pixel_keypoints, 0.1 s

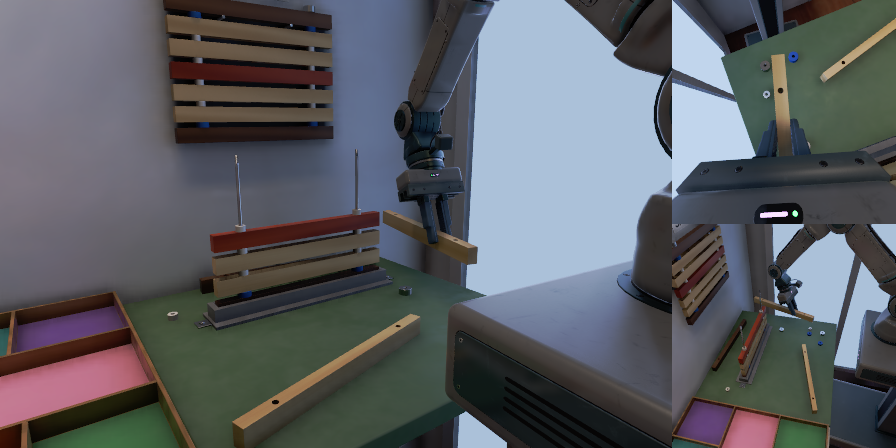R 185 22 794, 14 97 -20, -96 8 -28, 17. Base. Camera 315, -1 -98 -21

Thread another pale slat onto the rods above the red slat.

R577395486590490478579491488 B500500500
